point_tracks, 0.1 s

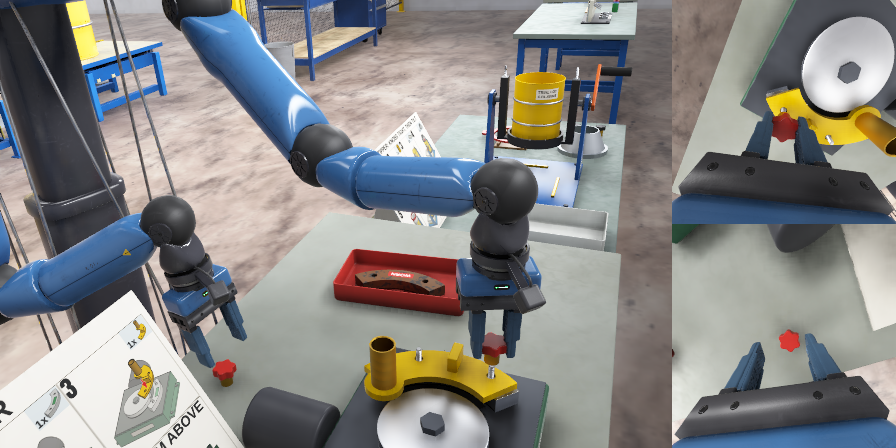R -180 190 924, 26 87 43, -63 49 -61, 58. L 208 160 777, 7 89 46, -100 4 7, 32. Base. Camera 657, -7 -89 -46
0: (193.6, 281.0, 0.872)
1: (238.9, 329.1, 0.947)
2: (202.0, 359.3, 0.900)
10: (497.2, 266.4, 0.722)
11: (471.9, 344.3, 0.779)
12: (511.6, 343.2, 0.775)
base: (0.000, 0.000, 0.000)

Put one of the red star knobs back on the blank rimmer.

0: (193.3, 283.4, 0.875)
1: (237.4, 331.4, 0.951)
2: (200.5, 361.3, 0.904)
10: (497.4, 266.5, 0.723)
11: (475.7, 344.3, 0.779)
12: (508.1, 343.4, 0.776)
